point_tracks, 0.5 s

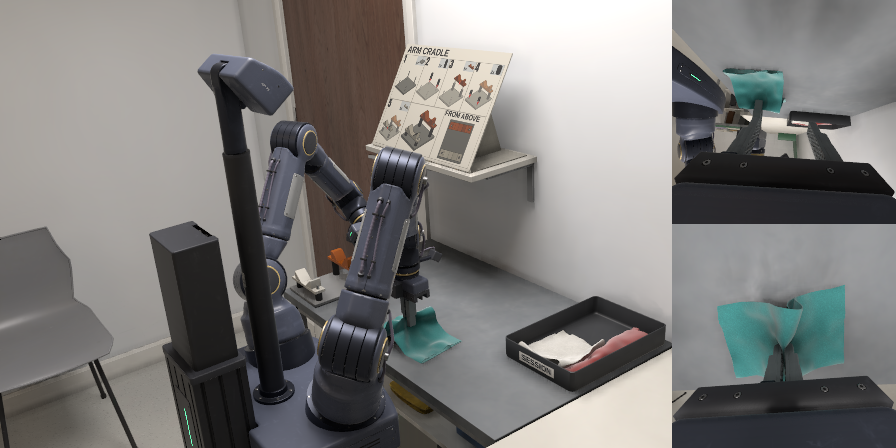R 176 230 1782, 11 93 35, 56 24 -79, 3. L 138 90 1923, 48 75 -45, 85 -27 46, 66. Base. Camera 913, -11 -93 -35
0: (404.8, 273.8, 1.740)
1: (405.4, 317.4, 1.792)
2: (411.6, 320.7, 1.773)
10: (365.2, 223.2, 1.977)
11: (401.9, 253.1, 1.943)
12: (374.7, 262.8, 1.903)
base: (0.000, 0.000, 0.000)

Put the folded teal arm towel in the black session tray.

0: (404.1, 262.5, 1.729)
1: (404.7, 306.8, 1.780)
2: (410.9, 310.0, 1.762)
10: (365.2, 223.2, 1.977)
11: (401.9, 253.2, 1.943)
12: (374.7, 262.9, 1.903)
